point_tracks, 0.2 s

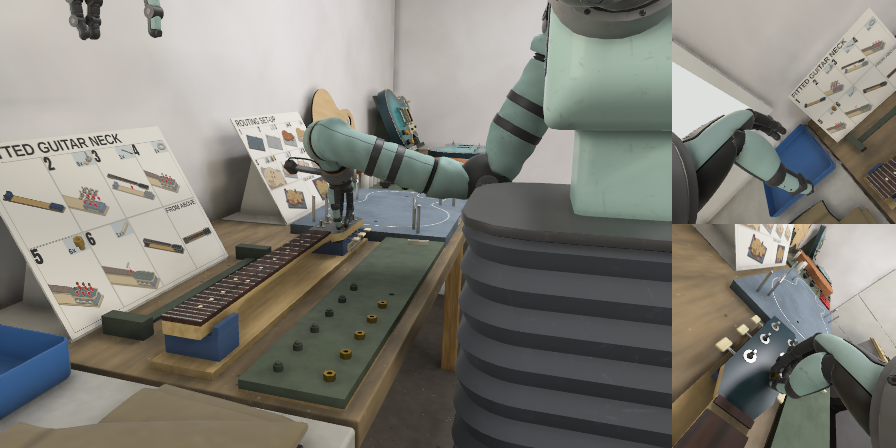R 10 -2 1151, 0 97 24, 37 -22 90, 4, tips 13 30 104, 21 47 105, 5 48 104. L -227 -208 598, 0 97 24, 94 8 -32, 70, tips 12 2 105, 18 -80 105, 3 -81 105. Base. Camera 329, 0 -97 -24
0: (340.0, 163.1, 1.122)
1: (337.7, 223.1, 1.140)
2: (342.0, 220.5, 1.162)
3: (0.013, 0.030, 0.104)
4: (0.021, 0.047, 0.105)
5: (0.005, 0.048, 0.104)
10: (110.1, -99.1, 0.569)
11: (156.3, 25.2, 0.583)
12: (86.8, 27.7, 0.613)
13: (0.012, 0.002, 0.105)
14: (0.018, -0.080, 0.105)
15: (0.003, -0.081, 0.105)
base: (0.000, 0.000, 0.000)

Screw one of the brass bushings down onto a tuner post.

0: (340.1, 163.2, 1.122)
1: (337.4, 223.4, 1.138)
2: (342.4, 220.4, 1.163)
3: (0.013, 0.028, 0.105)
4: (0.021, 0.049, 0.105)
5: (0.004, 0.050, 0.104)
14: (0.017, -0.080, 0.105)
